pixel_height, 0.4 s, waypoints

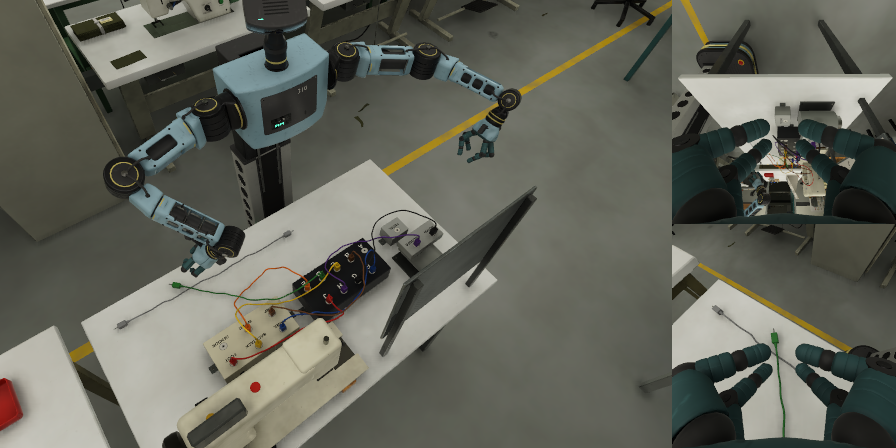R -378 1154 619, -66 74 12, 28 10 95, 20, tips 19 -19 109, 19 18 108, -19 21 131, -19 -21 131. L 518 1052 1007, -39 87 -31, 61 -1 -79, 24, tips 19 20 109, 19 -20 109, -19 -21 131, -19 21 131. Base. Camera 1306, 5 83 56, 100 -6 0

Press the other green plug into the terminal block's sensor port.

R172272096516487530501t500500500i500500501m500500500r500500500 L467155254500500500499i500500500m500500499r500500500 B500500500
